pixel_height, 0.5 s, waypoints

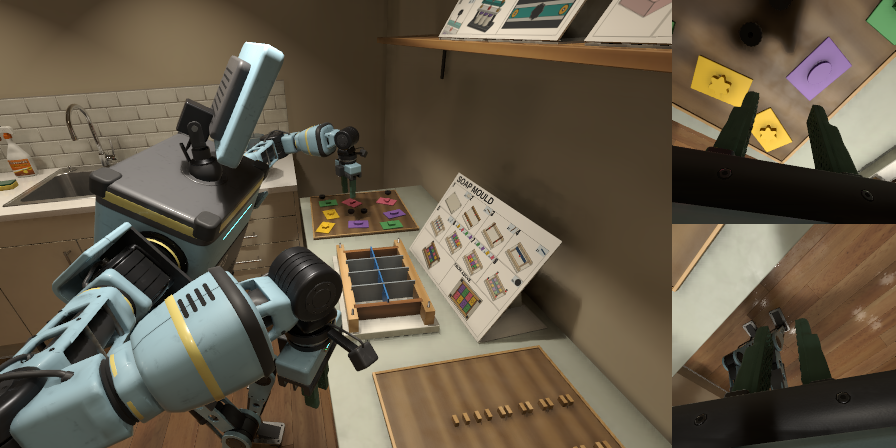R -50 474 328, 0 100 0, -38 0 -92, 22. L 25 542 1197, 1 100 0, 50 0 -87, 45. Base. Camera 674, -2 49 87, 100 4 0

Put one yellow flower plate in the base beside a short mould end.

R316389200500500500500 L329201068501529501500 B500500500
